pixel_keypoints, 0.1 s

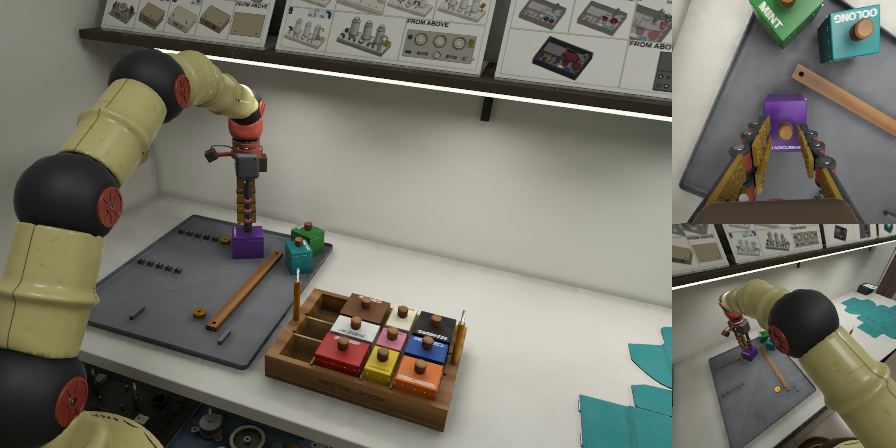R -217 -12 1303, -6 90 44, 22 44 -87, 34. Base. Camera 1545, 6 -89 -45

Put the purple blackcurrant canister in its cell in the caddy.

R410428501410488501412503501 B500500500
